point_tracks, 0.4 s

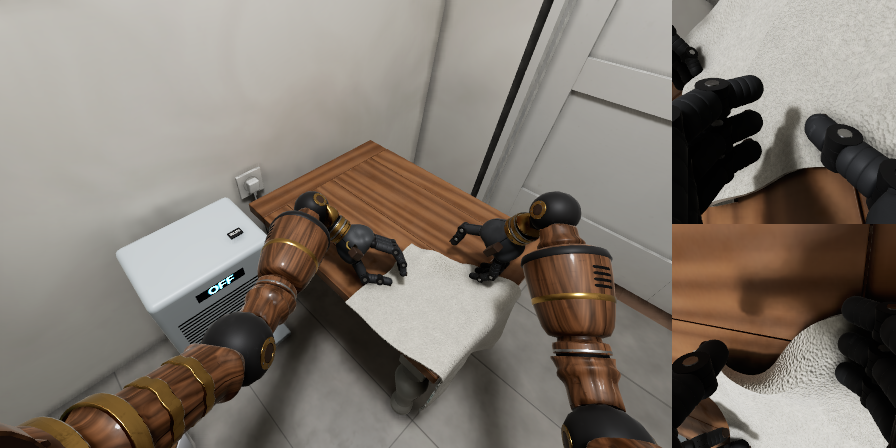R 311 74 789, -30 40 87, 60 78 -15, 68, tips 0 -45 145, 23 43 147, 0 41 146, -23 41 147. L 128 111 761, 77 62 15, -63 73 25, 26, tips 0 22 145, 23 -21 146, 0 -21 146, -23 -21 146. Head 3 46. Camera 1104, 0 -70 -72
0: (505.5, 235.8, 0.684)
1: (455.3, 239.5, 0.795)
2: (480.4, 269.5, 0.782)
3: (0.000, -0.045, 0.145)
4: (0.023, 0.043, 0.147)
5: (0.000, 0.041, 0.146)
6: (-0.023, 0.041, 0.147)
10: (351.0, 239.8, 0.743)
11: (385.0, 279.1, 0.766)
12: (398.6, 265.0, 0.755)
13: (0.000, 0.022, 0.145)
14: (0.023, -0.021, 0.146)
15: (0.000, -0.021, 0.146)
16: (-0.023, -0.021, 0.146)
head: (0.050, 0.798)

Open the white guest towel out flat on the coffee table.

0: (513.9, 238.9, 0.681)
1: (461.9, 241.6, 0.792)
2: (488.0, 272.9, 0.778)
4: (0.023, 0.043, 0.146)
5: (0.000, 0.045, 0.147)
6: (-0.023, 0.045, 0.147)
10: (351.3, 240.7, 0.744)
11: (384.4, 280.7, 0.768)
12: (399.7, 265.0, 0.755)
13: (0.000, 0.028, 0.146)
15: (0.000, -0.022, 0.147)
